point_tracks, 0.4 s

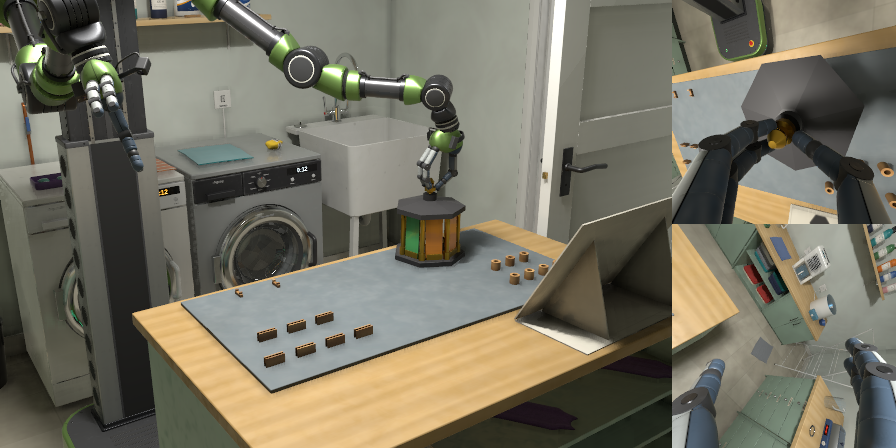R -330 -136 1111, 41 78 -47, -8 -48 -87, 126, tips 0 -75 146, 12 74 147, -12 74 147. L 252 -106 1880, -29 94 19, 89 19 41, 16, tips 0 18 145, 12 -16 146, -12 -14 148. Base. Camera 1573, -2 -95 -32
0: (100.3, 81.1, 1.167)
1: (135.5, 161.3, 1.174)
2: (103.6, 105.0, 1.047)
3: (0.000, -0.075, 0.146)
4: (0.012, 0.074, 0.147)
5: (-0.012, 0.074, 0.147)
10: (446.5, 138.0, 1.856)
11: (437.6, 183.7, 1.887)
12: (426.2, 180.8, 1.872)
13: (0.000, 0.018, 0.145)
14: (0.012, -0.016, 0.146)
15: (-0.012, -0.014, 0.148)
base: (0.000, 0.000, 0.000)

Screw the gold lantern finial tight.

0: (100.7, 80.9, 1.168)
1: (135.8, 161.1, 1.175)
2: (104.0, 104.8, 1.047)
10: (445.5, 138.0, 1.863)
11: (438.2, 184.0, 1.894)
12: (425.2, 180.9, 1.873)
13: (0.000, 0.022, 0.145)
14: (0.012, -0.020, 0.147)
15: (-0.012, -0.018, 0.148)
